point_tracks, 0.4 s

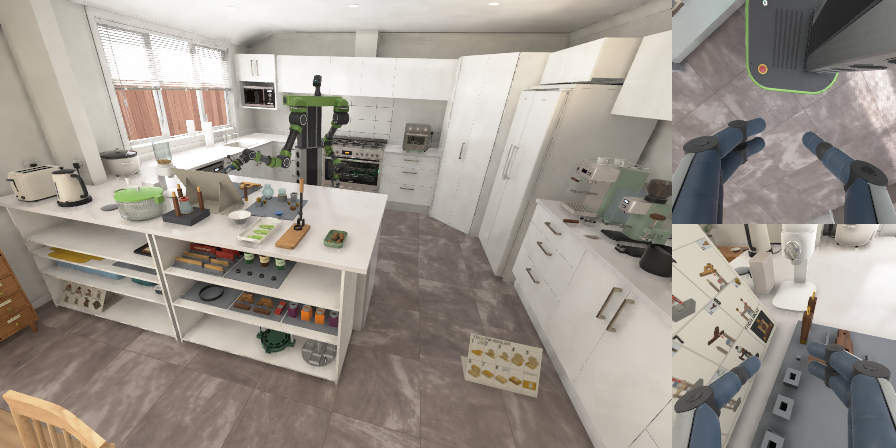R -817 -364 2030, -84 51 19, -8 -46 88, 50, tips 0 -34 145, 12 33 147, -12 33 147. L -10 -388 2896, -4 90 44, -58 -38 72, 40, tips 0 29 145, 12 -28 146, -12 -28 146. Base. Camera 1675, 4 -90 -44
0: (235.1, 163.6, 2.006)
1: (220.9, 174.2, 1.999)
2: (223.6, 171.3, 2.060)
3: (0.000, -0.034, 0.145)
4: (0.012, 0.033, 0.147)
5: (-0.012, 0.033, 0.147)
10: (334.5, 174.1, 2.843)
11: (332.4, 184.6, 2.917)
12: (335.8, 186.3, 2.874)
13: (0.000, 0.029, 0.145)
14: (0.012, -0.028, 0.146)
15: (-0.012, -0.028, 0.146)
base: (0.000, 0.000, 0.000)

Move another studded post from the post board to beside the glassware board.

0: (220.0, 161.0, 2.009)
1: (206.1, 170.5, 2.021)
2: (211.4, 168.0, 2.084)
5: (-0.012, 0.034, 0.147)
10: (334.5, 174.1, 2.843)
11: (332.4, 184.6, 2.918)
12: (335.8, 186.3, 2.874)
14: (0.012, -0.027, 0.147)
15: (-0.012, -0.027, 0.147)
